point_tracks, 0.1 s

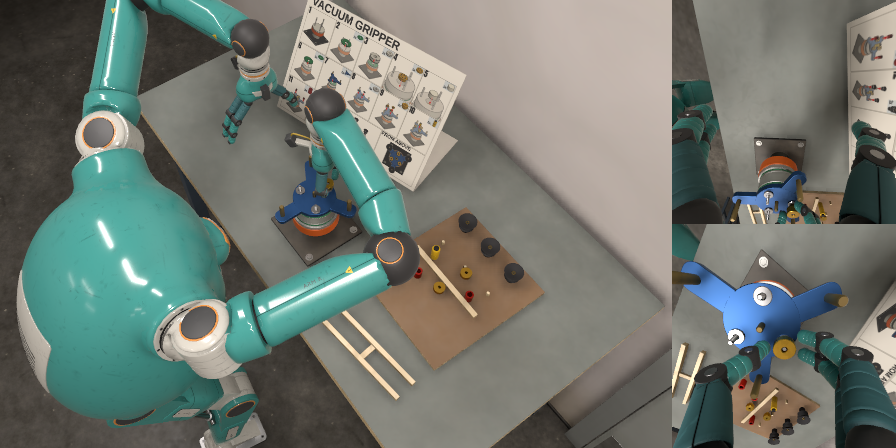R -19 -87 1372, 0 51 86, 24 -83 49, 29, tips 0 -24 146, 12 22 146, -12 23 146. L -163 -230 1439, 0 51 86, 82 -49 30, 126, tips 0 84 140, 12 -83 141, -12 -83 141. Base. Camera 1284, 0 -51 -86
0: (325.2, 146.4, 1.269)
1: (323.0, 191.0, 1.360)
2: (328.9, 172.0, 1.384)
3: (0.000, -0.024, 0.146)
4: (0.012, 0.022, 0.146)
5: (-0.012, 0.023, 0.146)
10: (255.3, 80.0, 1.336)
11: (288.8, 103.8, 1.461)
12: (232.0, 133.3, 1.417)
13: (0.000, 0.084, 0.140)
14: (0.012, -0.083, 0.141)
15: (-0.012, -0.083, 0.141)
base: (0.000, 0.000, 0.000)

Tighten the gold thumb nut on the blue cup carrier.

0: (325.2, 146.2, 1.268)
1: (323.5, 189.2, 1.361)
2: (328.5, 173.3, 1.382)
3: (0.000, -0.019, 0.146)
4: (0.012, 0.018, 0.146)
5: (-0.012, 0.019, 0.146)
13: (0.000, 0.084, 0.141)
14: (0.012, -0.082, 0.142)
15: (-0.012, -0.083, 0.142)
